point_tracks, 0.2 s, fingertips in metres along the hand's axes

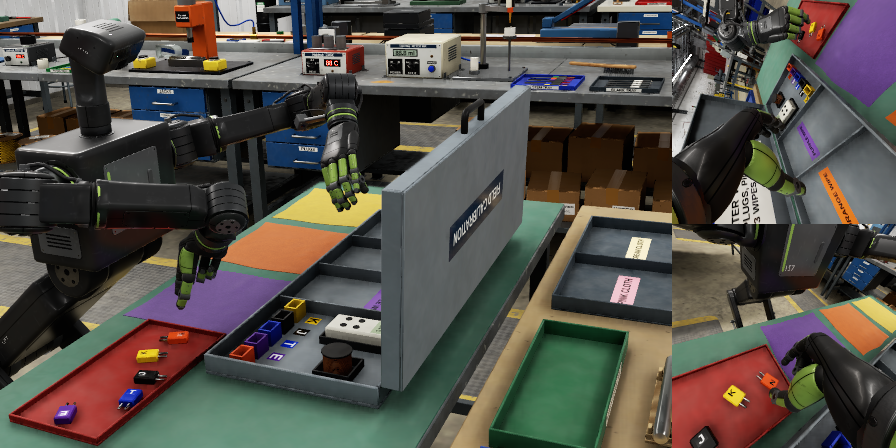R -266 121 1418, -29 93 24, -24 -31 92, 25, tips 15 19 124, 15 75 125, 6 44 74, -10 40 66, -22 39 60. L 32 -55 1607, 42 90 15, 42 -33 84, 90, tips 15 6 124, 21 -99 126, 4 -100 126, -13 -100 122, -28 -100 105. Base. Camera 679, -5 -94 -34
0: (197.3, 228.7, 1.390)
1: (180.6, 298.8, 1.397)
2: (178.8, 288.6, 1.439)
3 thumb: (0.015, 0.019, 0.124)
4 index: (0.015, 0.075, 0.125)
5 middle: (0.006, 0.044, 0.074)
6 ring: (-0.010, 0.040, 0.066)
7 little: (-0.022, 0.039, 0.060)
10: (325.5, 138.4, 1.590)
11: (362.7, 186.2, 1.654)
12: (339.8, 203.6, 1.561)
13 thumb: (0.015, 0.006, 0.124)
14 index: (0.021, -0.099, 0.126)
15 middle: (0.004, -0.100, 0.126)
16 ring: (-0.013, -0.100, 0.122)
17 little: (-0.028, -0.100, 0.105)
base: (0.000, 0.000, 0.000)

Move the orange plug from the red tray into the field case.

0: (200.6, 233.8, 1.392)
1: (177.8, 301.5, 1.403)
2: (178.8, 290.7, 1.445)
4 index: (0.015, 0.075, 0.126)
7 little: (-0.021, 0.039, 0.060)
10: (325.6, 138.4, 1.590)
11: (362.8, 186.3, 1.654)
12: (339.9, 203.7, 1.561)
13 thumb: (0.015, 0.005, 0.124)
14 index: (0.021, -0.098, 0.126)
16 ring: (-0.013, -0.099, 0.122)
